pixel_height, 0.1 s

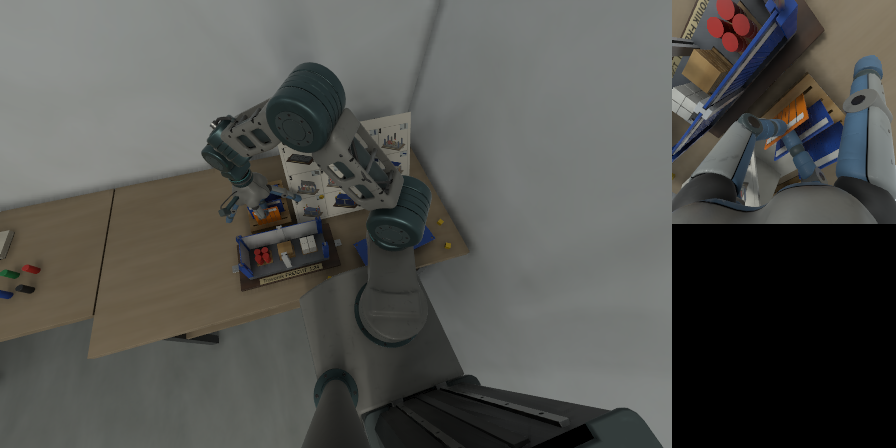R -228 686 417, 11 99 1, -28 2 96, 0, tips 0 -8 156, 113 0 147, 0 9 156, -113 0 147. Base. Head -17 62. Camera 786, 0 88 47, 100 0 0

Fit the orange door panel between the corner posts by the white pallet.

R264204130500491500500t500521486i496500503m500467475r507500505 B500500500
